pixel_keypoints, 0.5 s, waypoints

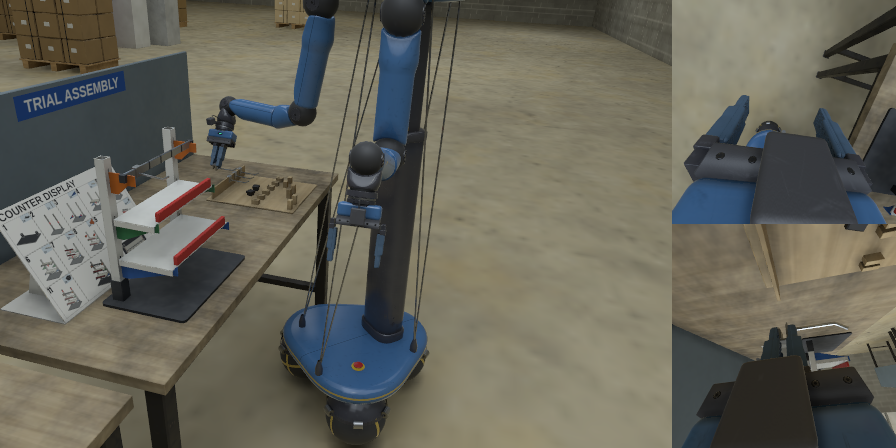R -442 -223 1979, -19 97 -14, 97 16 -20, 12. L 40 77 1195, -12 99 9, -98 -13 12, 94. Base. Camera 1537, 4 -90 -42

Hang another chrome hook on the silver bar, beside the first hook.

R388342398379394402385395403 L523470500 B500500500
